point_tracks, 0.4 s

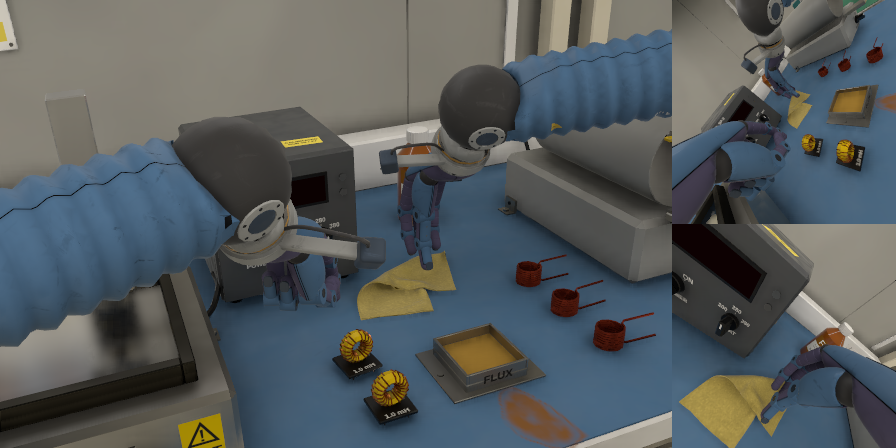R 112 36 869, -2 92 40, -20 -39 90, 24, tips 15 23 144, 23 62 142, 6 62 142, -10 63 137. L -30 107 642, 6 87 49, -17 49 -85, 0, tips 35 -90 107, 30 -118 142, 6 -31 68, -9 -29 62. Camera 463, -5 -90 -43
0: (428.5, 161.9, 0.822)
1: (427.3, 258.0, 0.850)
2: (416.5, 243.4, 0.889)
3: (0.015, 0.023, 0.144)
4: (0.023, 0.062, 0.142)
5: (0.006, 0.062, 0.142)
6: (-0.010, 0.063, 0.137)
10: (292.8, 225.8, 0.584)
11: (301.8, 341.8, 0.634)
12: (306.1, 328.5, 0.651)
13: (0.035, -0.090, 0.107)
14: (0.030, -0.118, 0.142)
15: (0.006, -0.031, 0.068)
16: (-0.009, -0.029, 0.062)

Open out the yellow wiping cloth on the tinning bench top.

0: (433.9, 160.6, 0.819)
1: (442.0, 255.1, 0.852)
2: (423.5, 241.4, 0.888)
3: (0.015, 0.021, 0.144)
5: (0.006, 0.061, 0.142)
10: (292.7, 225.7, 0.583)
11: (301.7, 341.8, 0.634)
12: (306.1, 328.5, 0.651)
14: (0.029, -0.118, 0.142)
15: (0.006, -0.030, 0.068)
